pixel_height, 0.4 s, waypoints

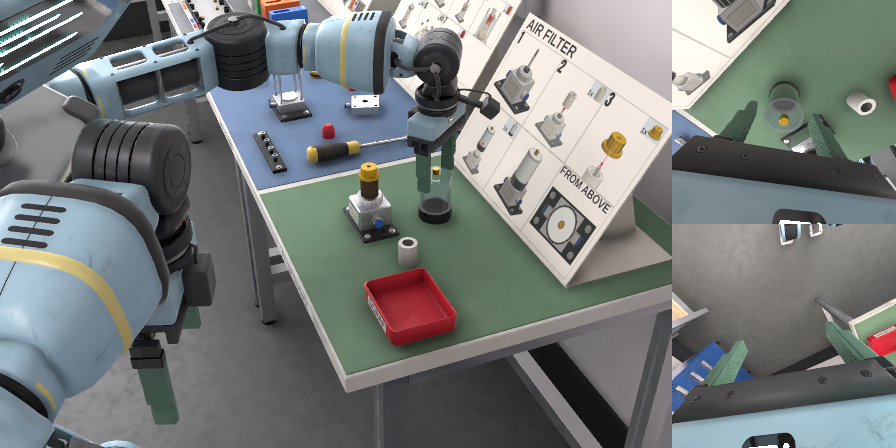R -170 511 520, 0 100 0, 2 0 100, 110. L 134 690 1121, 1 100 1, -56 1 -83, 72. Base. Camera 774, -3 57 82, 100 5 0

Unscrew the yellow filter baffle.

R176360263 L427147134501593501476 B500500500
